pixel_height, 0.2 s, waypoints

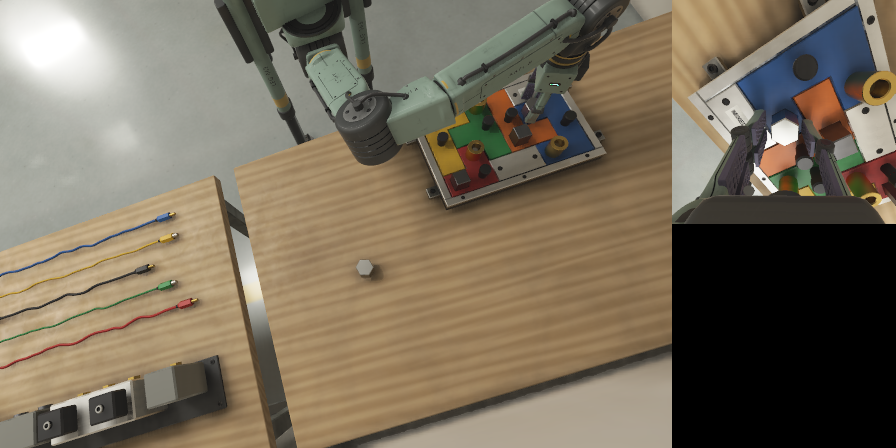R 300 717 462, 1 100 0, -23 0 -97, 45. Base. Camera 769, -16 94 29, 99 16 0

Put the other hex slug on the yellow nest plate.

R533104051500500500508
